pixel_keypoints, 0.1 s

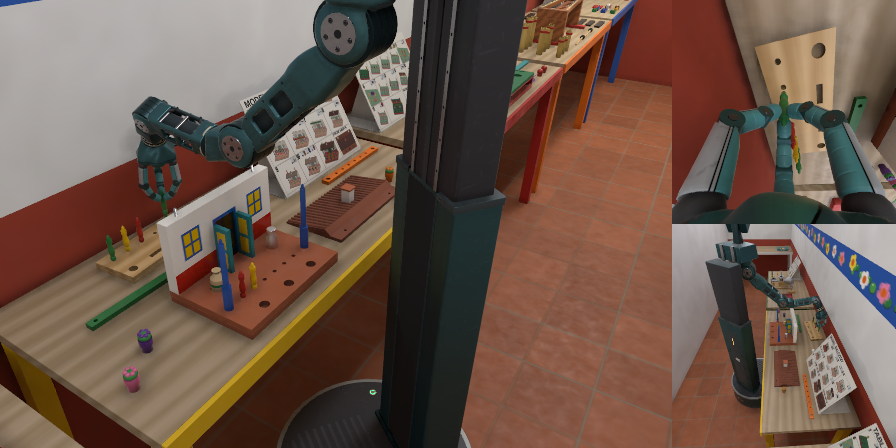R -437 -75 1380, -4 86 51, 35 49 -80, 8, tips 0 -12 152, 11 6 152, -10 6 152. Base. Camera 774, 0 -85 -53

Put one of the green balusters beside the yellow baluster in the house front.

R320376480327440482328445487t500509495i488493493m512493493
